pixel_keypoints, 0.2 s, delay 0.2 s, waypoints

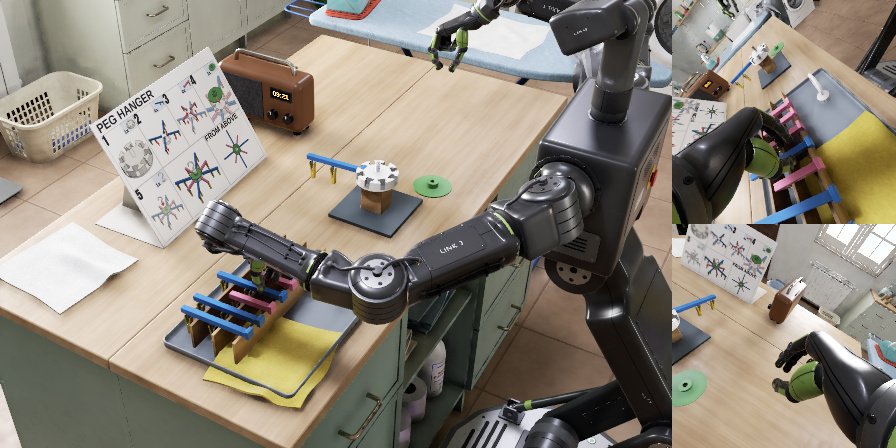R 263 -380 2078, -13 91 40, -92 -26 29, 15, tips 15 31 125, 24 62 125, 6 62 125, -10 41 66, -21 39 59. L -130 105 1629, 0 80 60, -48 53 -70, 19, tips 15 -30 125, 24 -64 125, 6 -64 125, -10 -40 66, -21 -39 59. Base. Camera 1162, 0 -80 -60

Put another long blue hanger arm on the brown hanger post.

R617187500617266500600260501t500500500i500500500m500500500r500500500l500500500 L428508501427590503436575501t499500499i500500500m500500500r500500499l500500500 B500500500
